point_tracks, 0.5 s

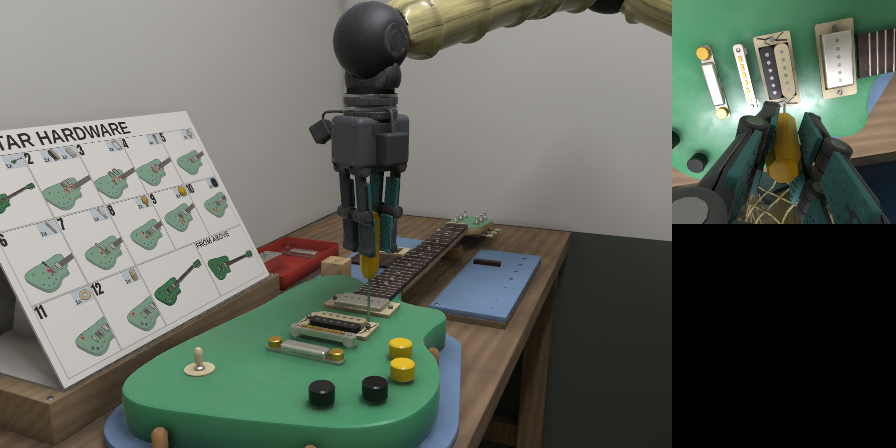R 41 15 796, 1 97 24, 80 -15 59, 20. Base. Camera 379, 0 -97 -24
0: (369.4, 137.4, 0.767)
1: (356.0, 238.3, 0.784)
2: (381.0, 233.0, 0.808)
base: (0.000, 0.000, 0.000)

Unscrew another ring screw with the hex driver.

0: (363.1, 128.5, 0.770)
1: (354.9, 227.3, 0.796)
2: (370.5, 226.2, 0.801)
